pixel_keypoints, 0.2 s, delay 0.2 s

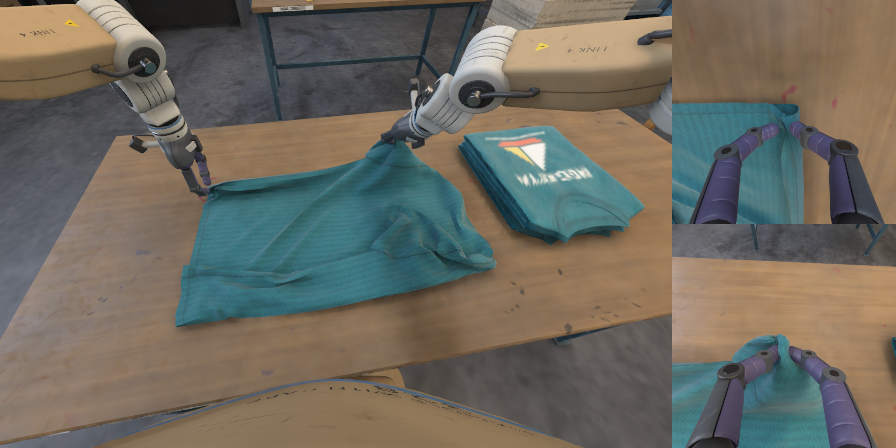R 149 -207 620, -11 -10 99, 99 -13 9, 2, tips 0 -10 147, 0 9 147. L -308 -91 593, -1 55 84, -16 -83 54, 11, tips 0 15 146, 0 -13 145. Base. Head 0 54. Camera 481, 0 -58 -81

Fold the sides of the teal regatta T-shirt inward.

R579353499556375500562373499t500527484i500464476 L353397551378439558374471518t500521500i500479502 B500500500 E500500
